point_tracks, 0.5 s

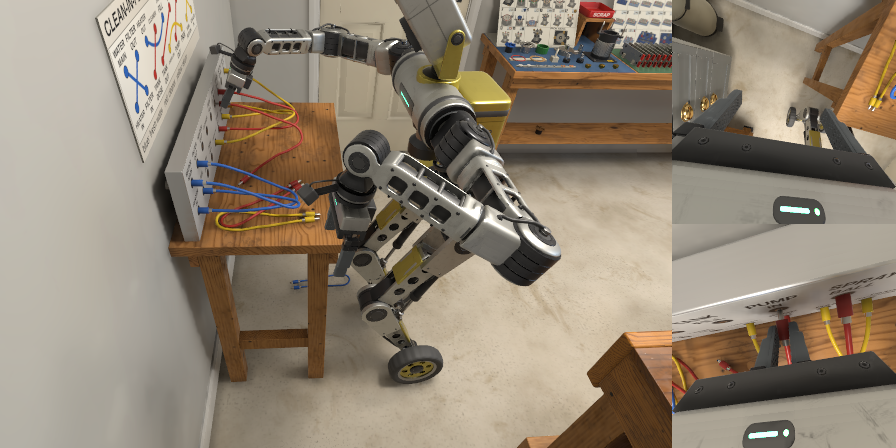R -346 -381 1325, -51 65 57, -8 -69 72, 15. L -1 42 797, -24 73 65, -15 -68 71, 110. Base. Camera 1590, 4 -73 -69
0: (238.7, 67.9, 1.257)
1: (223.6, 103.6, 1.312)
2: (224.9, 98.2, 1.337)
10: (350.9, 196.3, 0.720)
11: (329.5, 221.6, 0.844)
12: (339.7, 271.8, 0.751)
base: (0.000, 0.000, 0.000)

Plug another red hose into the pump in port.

0: (232.8, 68.3, 1.254)
1: (218.1, 102.8, 1.315)
2: (218.9, 99.7, 1.330)
